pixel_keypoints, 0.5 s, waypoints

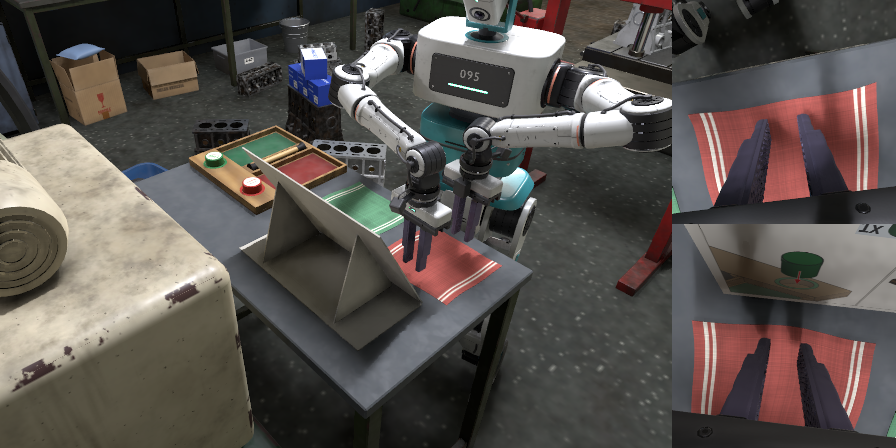R 175 82 1165, 1 80 60, -63 -46 62, 28. L 303 19 1253, 0 80 60, 63 47 -62, 28. Base. Camera 816, 0 -80 -60

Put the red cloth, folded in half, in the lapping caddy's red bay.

R581509521583579521568562520 L629465518630533517615518517 B500500500
